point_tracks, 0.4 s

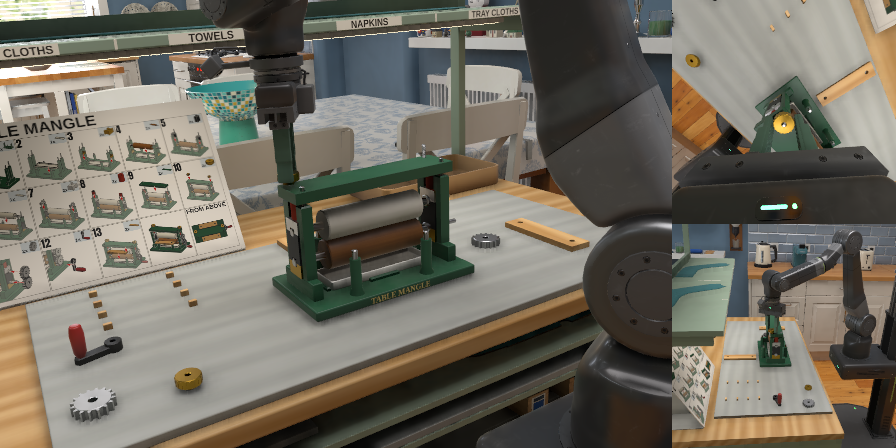R -67 -73 861, 7 95 31, 4 -31 95, 29. Base. Camera 1184, -7 -94 -32
0: (277.5, 80.3, 0.824)
1: (284.0, 173.8, 0.838)
2: (288.2, 165.4, 0.885)
base: (0.000, 0.000, 0.000)

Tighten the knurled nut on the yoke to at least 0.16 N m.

0: (277.4, 80.1, 0.824)
1: (283.3, 174.9, 0.830)
2: (288.8, 164.0, 0.892)
